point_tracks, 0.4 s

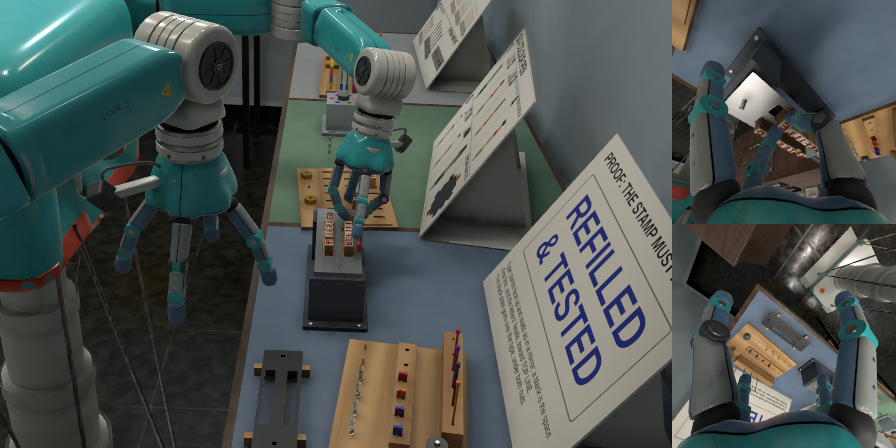R -138 44 781, -5 87 49, 9 -49 87, 126, tips 0 -73 123, 72 0 123, 0 72 123, -72 0 123. L 25 -15 1191, -20 92 34, 98 17 13, 7, tips 0 11 122, 80 0 120, 0 -10 122, -80 0 120. Base. Camera 678, 5 -87 -49
0: (189.5, 156.3, 0.722)
1: (175.3, 310.7, 0.717)
2: (211.2, 230.9, 0.845)
3: (0.000, -0.073, 0.123)
4: (0.072, 0.000, 0.123)
5: (0.000, 0.072, 0.123)
6: (-0.072, 0.000, 0.123)
10: (369.2, 136.2, 1.150)
11: (360.6, 214.4, 1.192)
12: (342.8, 211.2, 1.189)
13: (0.000, 0.011, 0.122)
14: (0.080, 0.000, 0.120)
15: (0.000, -0.010, 0.122)
16: (-0.080, 0.000, 0.120)
base: (0.000, 0.000, 0.000)

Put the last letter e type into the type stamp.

0: (189.7, 156.5, 0.722)
1: (175.6, 310.9, 0.717)
2: (211.5, 231.0, 0.845)
10: (357.8, 138.4, 1.145)
11: (356.0, 216.8, 1.188)
12: (342.7, 215.8, 1.186)
13: (0.000, 0.003, 0.118)
15: (0.000, 0.001, 0.116)
